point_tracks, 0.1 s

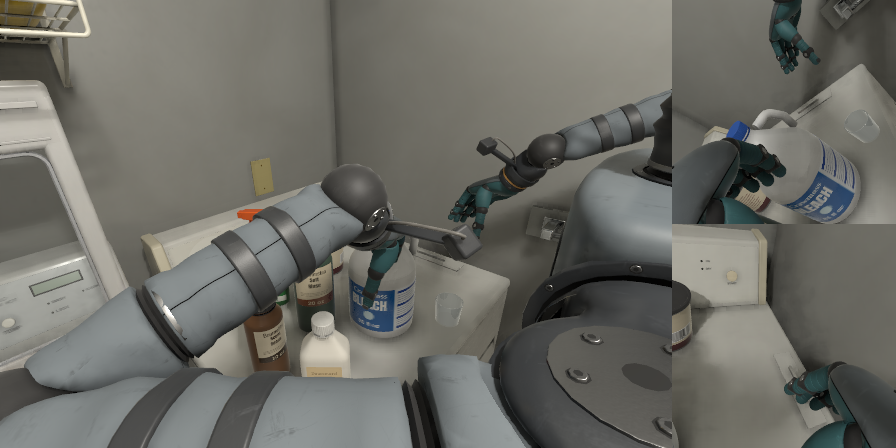R 296 1 713, -33 89 32, -5 -36 93, 96, tips 15 -12 123, 21 106 124, 4 106 125, -13 107 122, -28 104 102. L 68 78 470, -3 79 61, -44 54 -72, 88, tips 15 5 124, 21 -98 125, 4 -98 126, -13 -99 121, -27 -97 106. Camera 1430, -4 -91 -41
0: (488.7, 174.7, 0.674)
1: (475.3, 233.3, 0.659)
2: (453.0, 215.1, 0.767)
3: (0.015, -0.012, 0.123)
4: (0.021, 0.106, 0.124)
5: (0.004, 0.106, 0.125)
6: (-0.013, 0.107, 0.122)
7: (-0.028, 0.104, 0.102)
10: (390.9, 210.4, 0.397)
11: (366.8, 300.1, 0.432)
12: (390.6, 252.7, 0.509)
13: (0.015, 0.005, 0.124)
14: (0.021, -0.098, 0.125)
15: (0.004, -0.098, 0.126)
16: (-0.013, -0.099, 0.121)
17: (-0.027, -0.097, 0.106)

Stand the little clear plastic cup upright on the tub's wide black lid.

0: (488.1, 188.8, 0.682)
1: (477.2, 247.8, 0.671)
2: (452.5, 226.3, 0.776)
10: (390.8, 210.8, 0.397)
11: (366.6, 300.5, 0.432)
12: (390.5, 253.1, 0.509)
17: (-0.028, -0.099, 0.105)
